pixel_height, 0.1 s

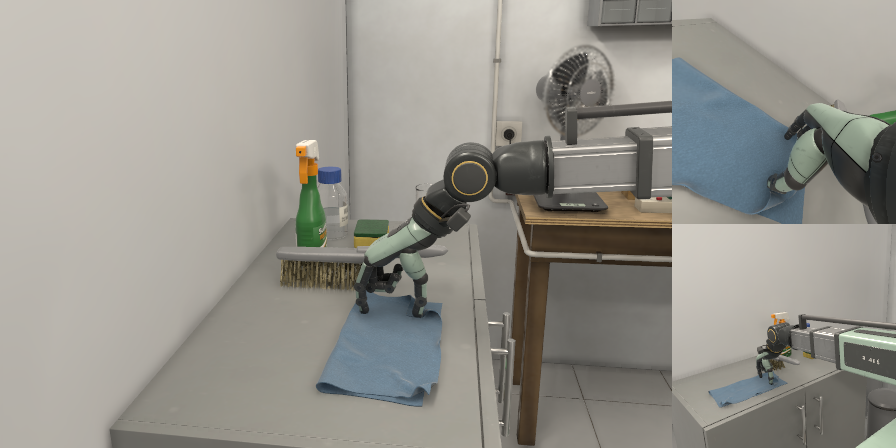R 73 396 845, 3 100 -1, -97 3 26, 41, tips 15 10 124, 15 89 125, 6 43 75, -10 41 66. Camera 412, -1 30 95, 100 3 0

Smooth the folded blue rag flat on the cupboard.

R394307014500500500507t500495500i500504500m499500499r500500500
